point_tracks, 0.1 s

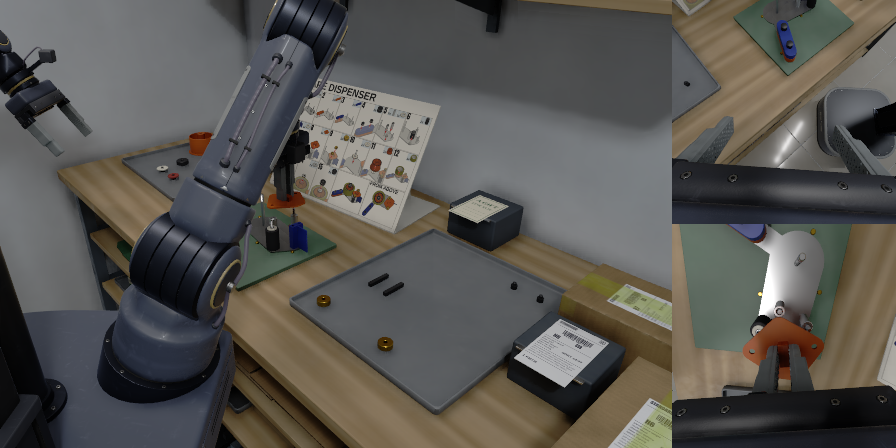R -104 -64 1113, 0 88 47, 61 -38 70, 11. L -548 -176 1130, 57 74 35, -7 47 -88, 110. Base. Camera 607, 0 -88 -47
0: (281.4, 135.4, 1.056)
1: (279.0, 194.2, 1.102)
2: (289.1, 189.1, 1.124)
10: (25.8, 90.3, 1.088)
11: (54.2, 149.3, 1.073)
12: (85.3, 128.1, 1.187)
base: (0.000, 0.000, 0.000)

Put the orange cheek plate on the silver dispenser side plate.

0: (279.8, 140.6, 1.064)
1: (279.3, 197.9, 1.114)
2: (285.6, 194.5, 1.128)
10: (25.8, 90.4, 1.088)
11: (54.2, 149.3, 1.073)
12: (85.3, 128.1, 1.187)
base: (0.000, 0.000, 0.001)
